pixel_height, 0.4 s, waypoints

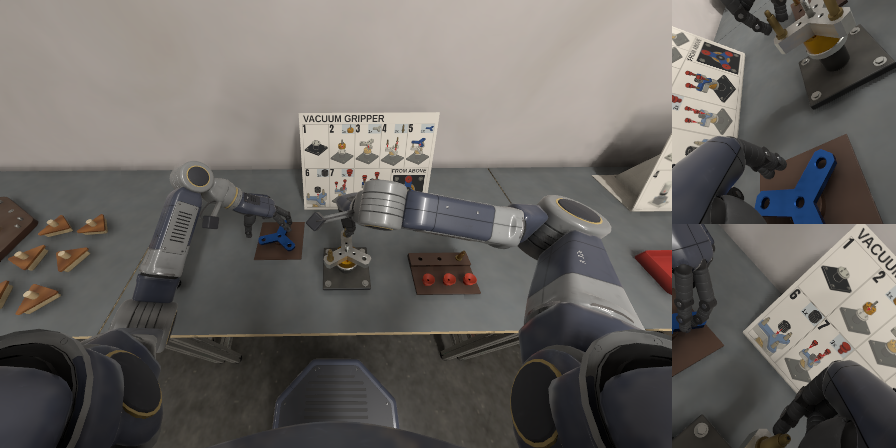R 28 458 342, 1 100 2, -27 -2 96, 4, tips 16 33 125, 16 59 125, 7 45 63, -10 43 56, -22 41 51. L -196 527 386, 0 100 0, -97 0 -26, 96, tips 15 10 124, 23 -103 125, 6 -103 126, -10 -40 66, -22 -39 60. Base. Head 0 52. Camera 588, 0 79 61, 100 0 0

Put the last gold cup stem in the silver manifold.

R346226135500500500511t499492500i499509500m500499507r500499506l500497504 L268229061t500500500i500501500m500499500r500500499l500500500 B500500500
